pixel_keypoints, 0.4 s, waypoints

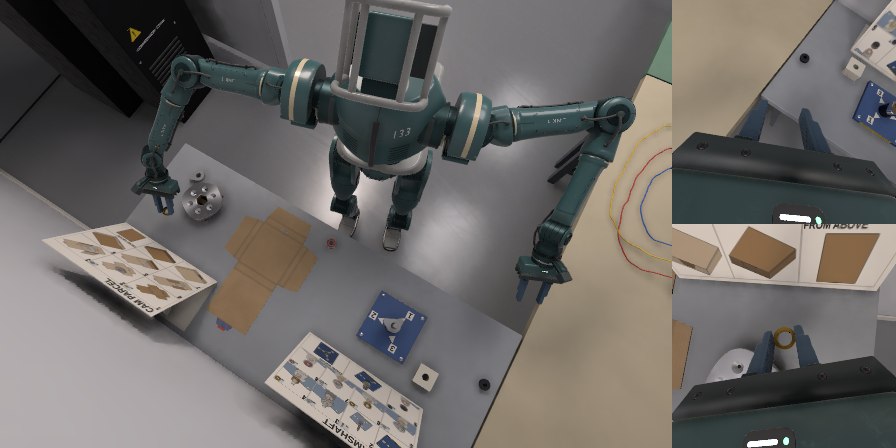R -586 -49 1322, -9 77 63, -97 -20 11, 28. L 543 206 1077, -6 87 48, -99 -12 9, 45. Base. Camera 1304, -5 -28 -96

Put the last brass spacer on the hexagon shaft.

R341480452353523456347522453 L705555500679606500703610500 B500500500
